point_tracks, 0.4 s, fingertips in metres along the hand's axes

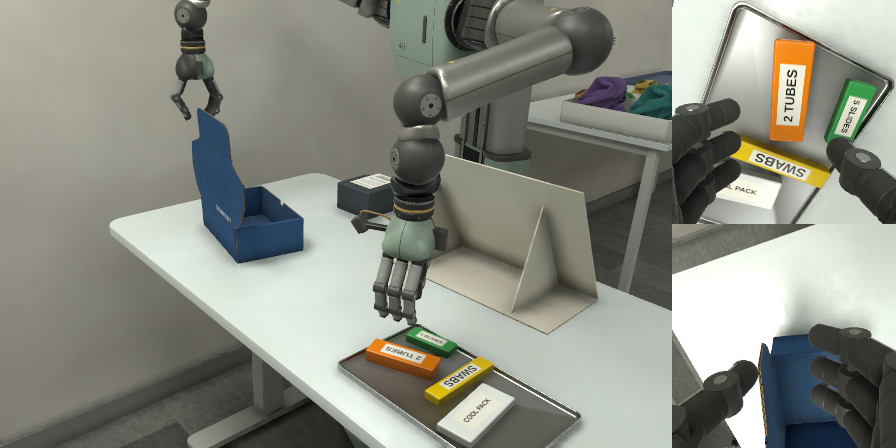R -347 -280 1551, -1 92 38, 89 -16 42, 34, tips 0 -27 145, 23 25 146, 0 25 147, -23 25 147. L 112 120 970, -2 92 39, 48 -33 81, 57, tips 0 38 145, 23 -37 146, 0 -37 146, -23 -37 146. Base. Camera 1361, 2 -92 -38
0: (193.3, 62.8, 1.505)
1: (186.2, 112.6, 1.540)
2: (207.4, 110.7, 1.563)
3 thumb: (0.000, -0.027, 0.145)
4 index: (0.023, 0.025, 0.146)
5 middle: (0.000, 0.025, 0.147)
6 ring: (-0.023, 0.025, 0.147)
10: (411.2, 229.5, 0.923)
11: (415.3, 289.4, 1.001)
12: (396.5, 310.6, 0.938)
13 thumb: (0.000, 0.038, 0.145)
14 index: (0.023, -0.037, 0.146)
15 middle: (0.000, -0.037, 0.146)
16 ring: (-0.023, -0.037, 0.146)
base: (0.000, 0.000, 0.000)

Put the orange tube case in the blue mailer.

0: (193.2, 62.9, 1.505)
1: (186.2, 112.7, 1.540)
2: (207.2, 110.8, 1.562)
3 thumb: (0.000, -0.027, 0.144)
4 index: (0.023, 0.024, 0.146)
5 middle: (0.000, 0.025, 0.146)
10: (406.0, 262.4, 0.954)
11: (410.4, 318.0, 1.032)
12: (392.4, 340.8, 0.968)
16 ring: (-0.023, -0.037, 0.147)
